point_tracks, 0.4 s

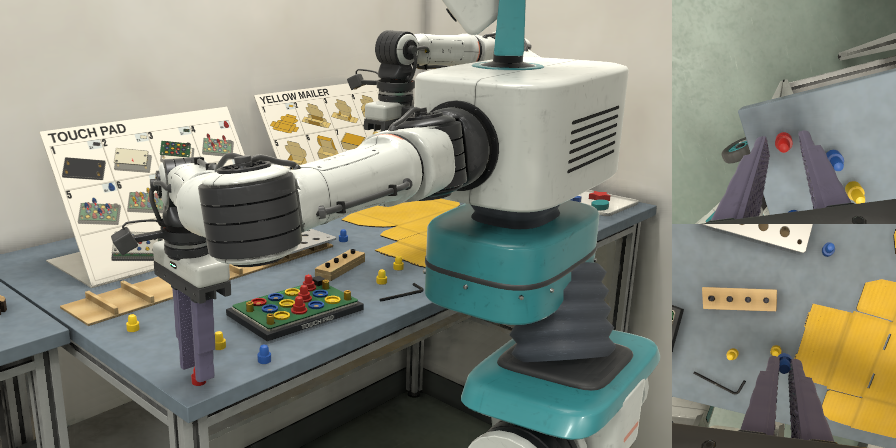R 109 -68 1460, 0 95 31, 63 -24 74, 12. L -191 193 1058, 0 95 30, -61 -24 75, 34. Base. Camera 1354, 0 -95 -30
0: (394.0, 124.0, 1.423)
1: (387.7, 188.6, 1.449)
2: (397.4, 185.2, 1.472)
10: (190.6, 282.4, 1.022)
11: (186.5, 356.5, 1.079)
12: (205.4, 371.3, 1.038)
base: (0.000, 0.000, 0.000)

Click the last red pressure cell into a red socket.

0: (394.0, 124.0, 1.423)
1: (389.5, 188.0, 1.453)
2: (395.7, 185.8, 1.468)
10: (191.2, 283.4, 1.023)
11: (192.7, 361.9, 1.067)
12: (199.7, 367.5, 1.052)
